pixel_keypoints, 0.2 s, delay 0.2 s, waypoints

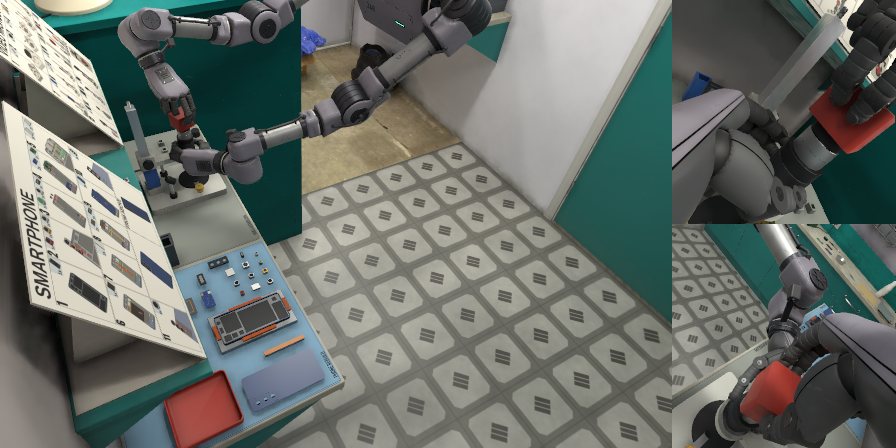R -416 -292 1276, -8 68 73, 76 52 -40, 44, tips 15 17 124, 23 76 125, 5 75 125, -11 40 65, -27 37 59. L -419 -225 1339, -48 -49 73, 88 -30 37, 37, tips 15 -22 124, 23 -74 125, 5 -74 125, -12 -43 56, -28 -40 51. Base. Camera 1857, 5 -68 -73

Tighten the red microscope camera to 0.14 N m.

R338276501345329503346344499t503532491i499483496m500481494r500500496l500500497 L363405500359377498344382502t502471491i501513497m499516495r500500500l500501500 B500500500
